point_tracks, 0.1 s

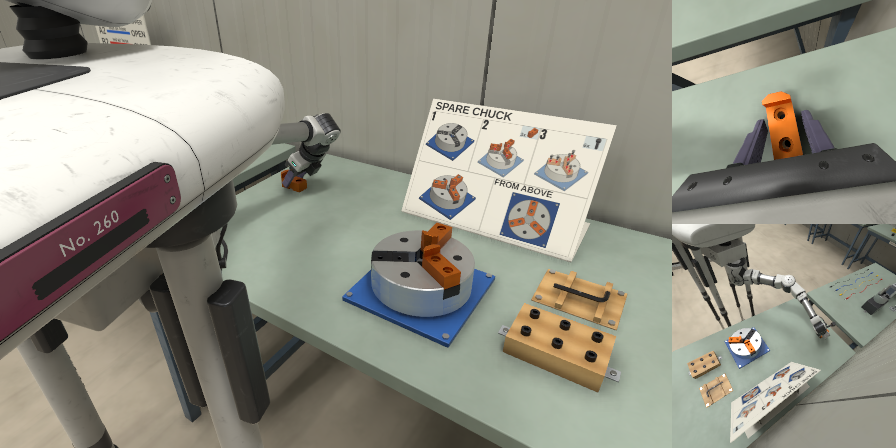R -126 -132 1360, -44 51 74, 62 -43 66, 49. Base. Camera 1463, -4 -85 -52
0: (308.4, 153.4, 1.271)
1: (284.5, 182.8, 1.338)
2: (300.2, 174.3, 1.383)
base: (0.000, 0.000, 0.000)

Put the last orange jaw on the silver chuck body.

0: (308.4, 153.5, 1.271)
1: (289.2, 180.3, 1.351)
2: (295.8, 176.8, 1.370)
